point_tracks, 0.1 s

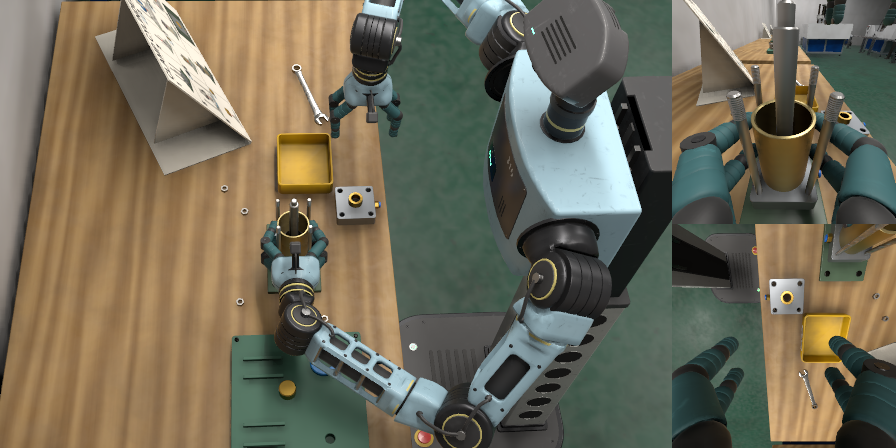R 50 -182 1594, -5 54 84, -100 3 -8, 89, tips 19 -53 131, 19 52 131, -19 53 131, -19 -52 131. L -77 19 1587, -7 -69 72, 100 -2 7, 50, tips 19 33 131, 19 -34 132, -19 -34 131, -19 33 131. Base. Camera 1447, 5 -54 -84
0: (367.9, 78.0, 1.493)
1: (392.2, 122.1, 1.598)
2: (332.8, 123.3, 1.590)
3: (0.019, -0.053, 0.131)
4: (0.019, 0.052, 0.131)
5: (-0.019, 0.053, 0.131)
6: (-0.019, -0.052, 0.131)
10: (294.9, 282.3, 1.500)
11: (312.0, 233.0, 1.590)
12: (273.2, 233.9, 1.585)
13: (0.019, 0.033, 0.131)
14: (0.019, -0.034, 0.132)
15: (-0.019, -0.034, 0.131)
16: (-0.019, 0.033, 0.131)
base: (0.000, 0.000, 0.000)

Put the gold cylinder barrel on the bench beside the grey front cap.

0: (367.8, 78.1, 1.493)
1: (392.1, 122.2, 1.598)
2: (332.8, 123.3, 1.590)
5: (-0.019, 0.052, 0.131)
10: (294.9, 277.5, 1.486)
11: (308.1, 228.1, 1.575)
12: (277.1, 228.8, 1.571)
13: (0.019, 0.015, 0.127)
14: (0.019, -0.008, 0.125)
15: (-0.019, -0.009, 0.126)
16: (-0.019, 0.008, 0.124)
